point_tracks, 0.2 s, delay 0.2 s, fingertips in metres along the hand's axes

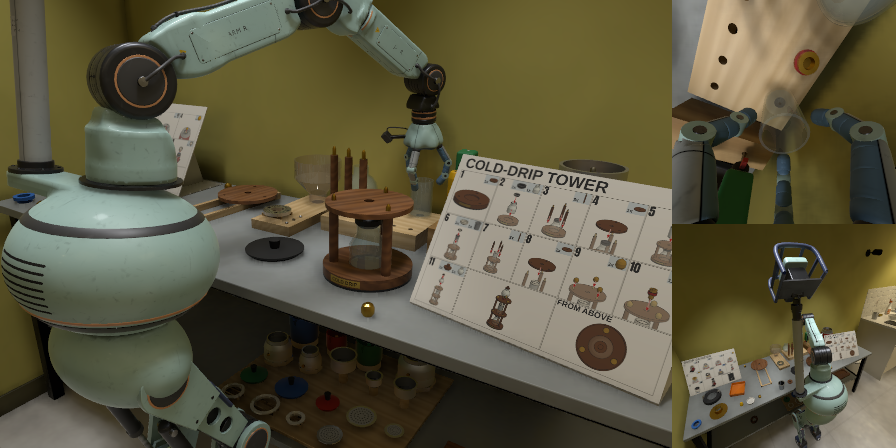R 220 -112 1323, 5 91 42, 54 -37 75, 69, tips 0 -43 147, 37 21 146, -37 21 146. Base. Camera 473, 0 -94 -34
0: (422.4, 132.7, 1.272)
1: (413.8, 184.5, 1.289)
2: (428.6, 173.6, 1.356)
3 thumb: (0.000, -0.043, 0.147)
4 index: (0.037, 0.021, 0.146)
5 middle: (-0.037, 0.021, 0.146)
base: (0.000, 0.000, 0.000)

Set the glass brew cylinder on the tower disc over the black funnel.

0: (422.4, 137.5, 1.277)
1: (413.8, 189.2, 1.294)
2: (428.7, 177.9, 1.361)
4 index: (0.037, 0.022, 0.146)
5 middle: (-0.038, 0.021, 0.146)
